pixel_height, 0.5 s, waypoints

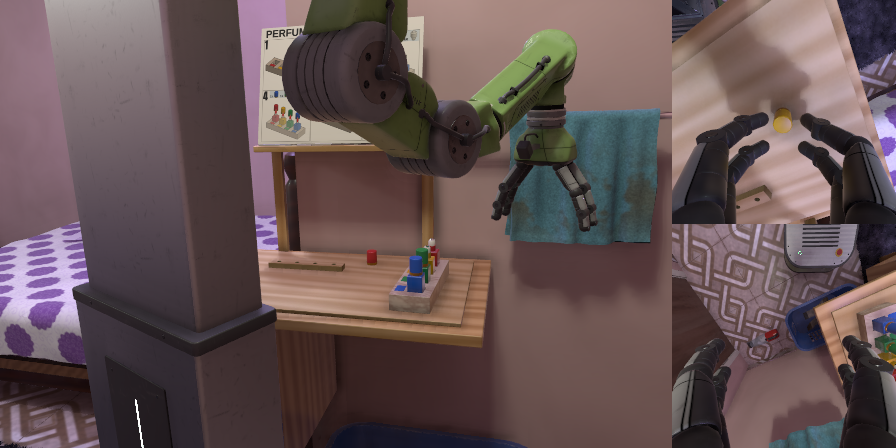R 339 234 928, 2 100 2, -76 0 65, 126, tips 18 -74 147, 18 74 147, -18 74 147, -18 -74 147. L -336 401 1325, 1 100 0, -68 0 73, 34, tips 19 25 147, 18 -25 147, -18 -25 147, -18 25 147. Base. Camera 472, -1 24 97, 100 4 0

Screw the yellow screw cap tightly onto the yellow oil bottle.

R541215238t500500500i500500500m500500500r500500500 L207268038500500501489t500494498i500508498m500508498r500492498 B500500500
